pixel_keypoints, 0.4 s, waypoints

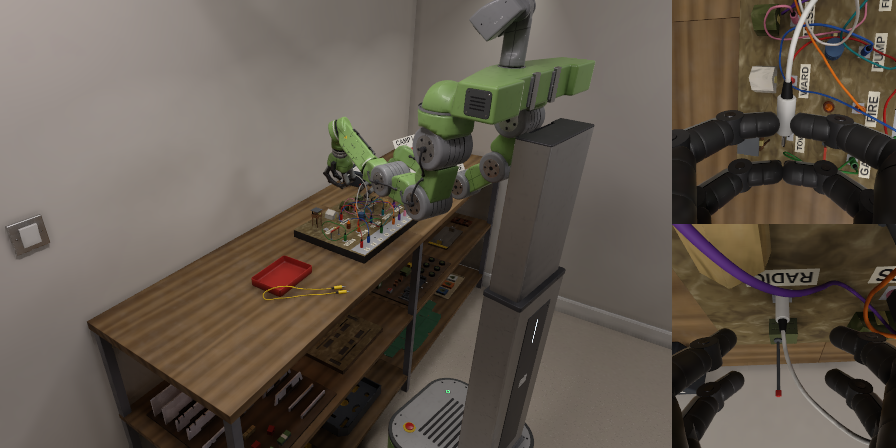R 141 -148 2050, -52 50 69, -60 37 -71, 67, tips 19 -42 146, 18 41 146, -18 40 147, -18 -40 147. L 13 -153 1799, -2 67 74, 80 45 -39, 6, tips 18 11 131, 18 -11 130, -18 -7 128, -18 6 128. Base. Camera 921, 0 -89 -47

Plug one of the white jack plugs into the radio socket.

R552413485541432488530442483t500499500i500502500m500502500r500498500 L503403500504440501501438499t500496498i501507496m500501499r500499500 B500500500
